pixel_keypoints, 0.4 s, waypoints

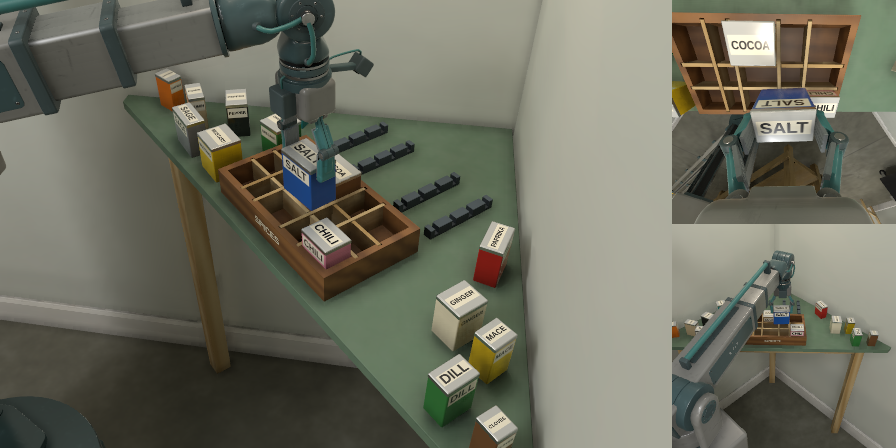R -40 -91 936, 0 75 66, 62 51 -59, 69. Camera 711, 0 -75 -66

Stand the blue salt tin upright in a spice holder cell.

R436293534427382528456420535
